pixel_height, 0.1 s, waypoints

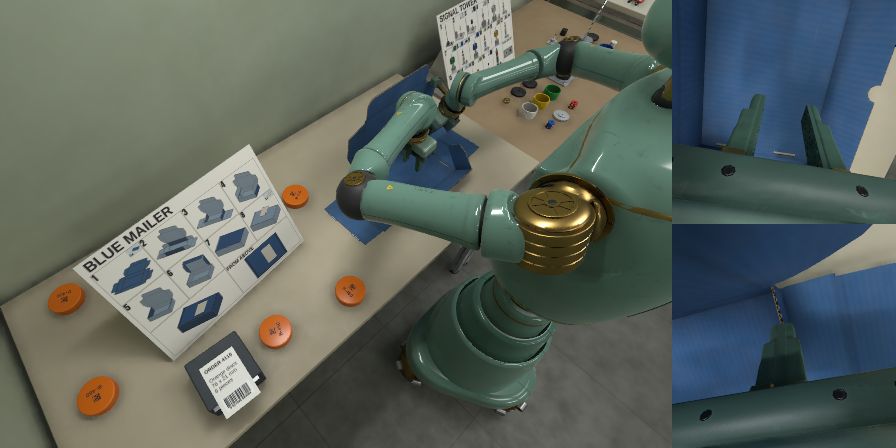R 290 794 866, -23 94 26, 75 0 66, 0. L 218 765 715, 15 98 15, 66 1 -75, 36. Base. Camera 868, 0 83 55, 100 -1 0

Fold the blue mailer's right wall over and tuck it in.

R427132071499500499500 L408167109495500505500 B500500500
